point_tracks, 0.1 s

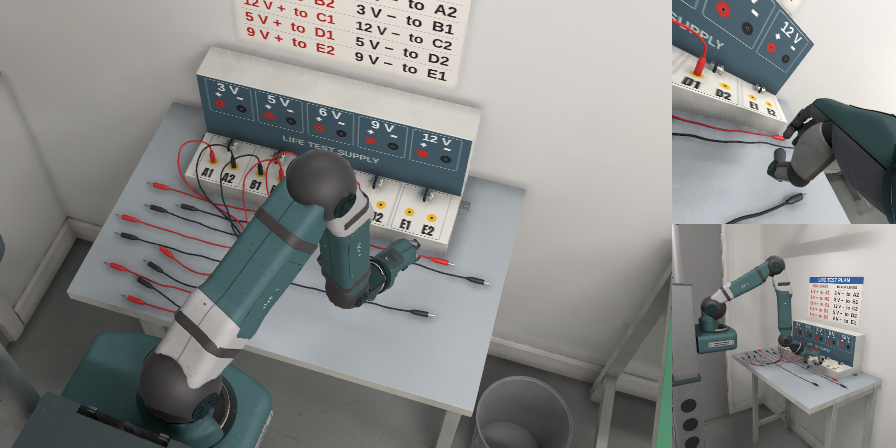R 125 85 1686, 15 30 94, 74 -67 9, 10, tips 18 29 106, 18 65 108, 6 43 74. Base. Camera 1517, 0 -55 -83
0: (393.0, 249.6, 1.573)
1: (392.9, 271.2, 1.685)
2: (404.1, 260.9, 1.687)
3: (0.018, 0.029, 0.106)
4: (0.018, 0.065, 0.108)
5: (0.006, 0.043, 0.074)
base: (0.000, 0.000, 0.000)

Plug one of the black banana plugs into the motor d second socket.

0: (396.5, 252.6, 1.569)
1: (398.9, 281.4, 1.674)
2: (409.1, 270.4, 1.679)
3: (0.018, 0.029, 0.107)
5: (0.007, 0.044, 0.073)
